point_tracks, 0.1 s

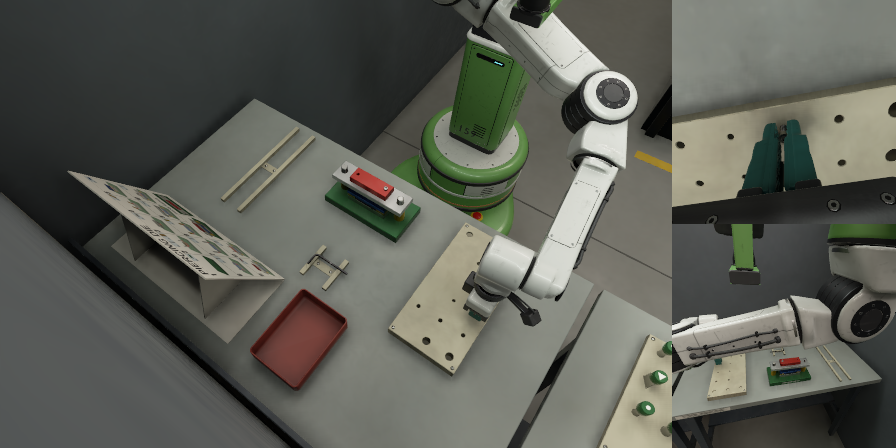R 300 183 978, 6 53 85, -61 69 -38, 9. Base. Camera 993, -6 -53 -85
0: (489.8, 286.4, 0.877)
1: (480.7, 304.7, 0.984)
2: (473.9, 315.1, 0.973)
base: (0.000, 0.000, 0.000)

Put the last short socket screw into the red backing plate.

0: (491.7, 281.6, 0.860)
1: (481.2, 302.4, 0.965)
2: (476.5, 309.7, 0.957)
